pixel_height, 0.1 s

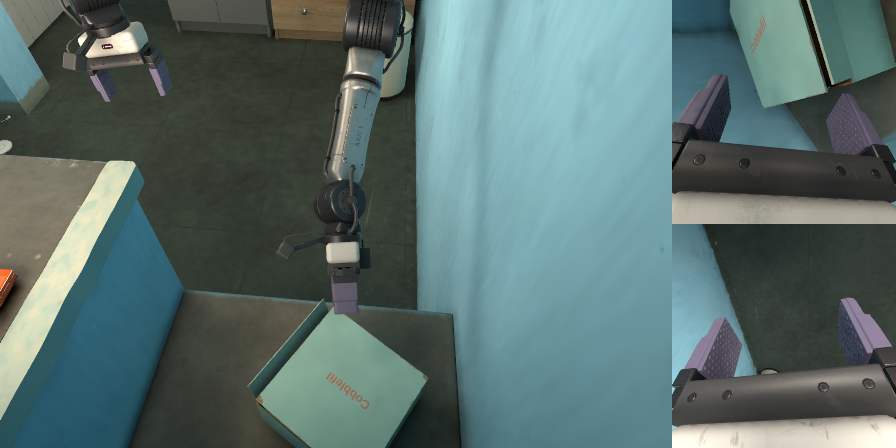R -359 485 696, 13 98 -14, -99 13 2, 94. L 12 701 381, 5 58 -81, -4 81 58, 94. Base. Camera 863, 0 78 62, 100 0 0

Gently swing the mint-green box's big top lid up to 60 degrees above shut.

R135087378 L342307162500500500500 B500500500
